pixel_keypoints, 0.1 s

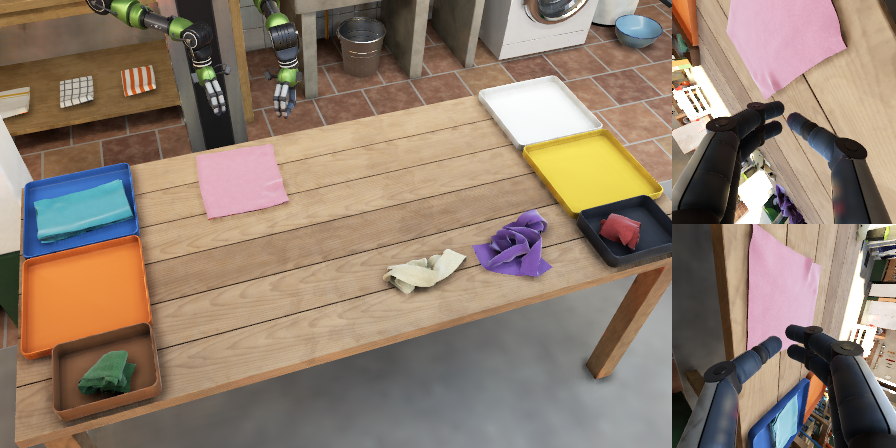R -380 -370 2025, 35 94 1, 33 -11 -94, 4, tips 0 -11 146, 12 10 147, -12 10 147. L -165 -354 1999, -14 99 6, 40 0 92, 3, tips 0 12 145, 12 -8 146, -12 -8 146. Base. Camera 1393, 0 -67 -74

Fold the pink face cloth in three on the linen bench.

R359280481372334484373333488t500500500i500500500m500500500 L440272498438329497437329501t500499501i500498501m500498501 B500500500
